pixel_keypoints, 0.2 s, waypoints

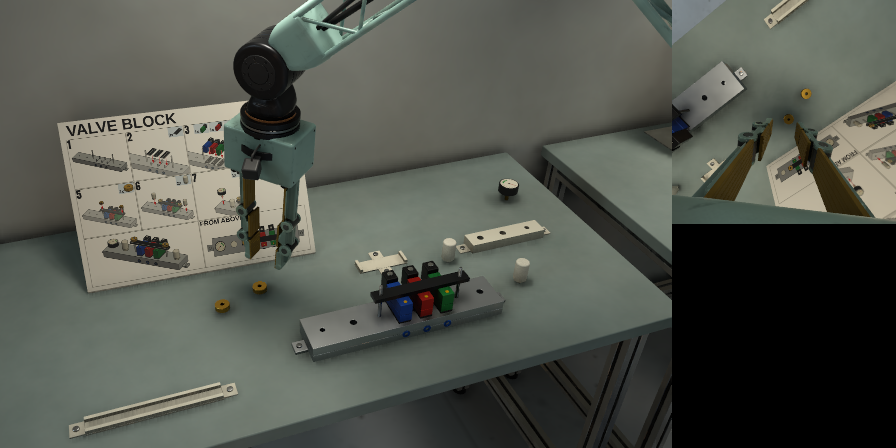R -117 41 1182, -8 80 60, -90 -31 29, 45. Camera 823, 1 -81 -58

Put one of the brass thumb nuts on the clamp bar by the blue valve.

R419459513440552511407538511
